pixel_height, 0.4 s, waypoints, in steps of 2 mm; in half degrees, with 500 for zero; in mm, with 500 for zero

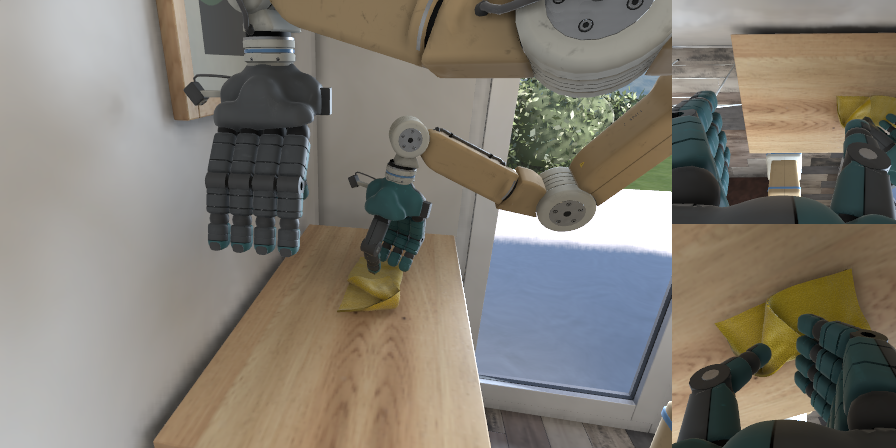R 101 390 765, -14 99 2, 59 6 80, 32, tips 0 -31 181, 43 27 184, 14 27 184, -14 27 184, -43 27 184. L -77 178 503, 0 100 0, 20 0 98, 156, tips 0 97 180, 43 -93 183, 14 -93 183, -14 -93 183, -43 -93 183. Camera 1423, 0 38 93, 100 0 0

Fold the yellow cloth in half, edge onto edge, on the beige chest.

R380275495502502479499t500500500i500500500m500500500r500500500l500500500 L277205622
